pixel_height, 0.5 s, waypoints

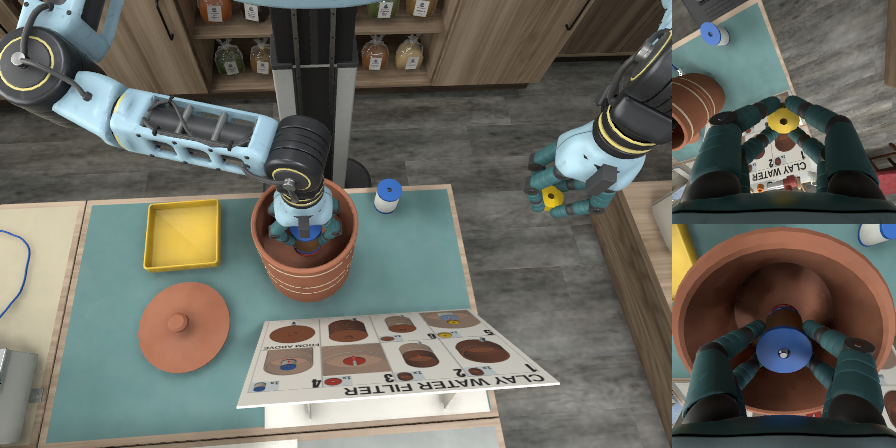R -32 610 256, 0 100 0, 100 0 7, 37, tips 19 -26 130, 19 27 131, -19 26 131, -19 -25 131. L 305 468 248, 0 100 0, 95 0 -32, 4, tips 20 8 129, 19 -12 130, -19 -13 130, -19 11 130. Base. Camera 818, 3 92 40, 100 -3 0

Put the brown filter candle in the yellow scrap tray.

R305224225500500500485t500515496i500476492m500476492r500523492 L550195350500500500496t499493497i500512494m500514494r500486493 B500500500
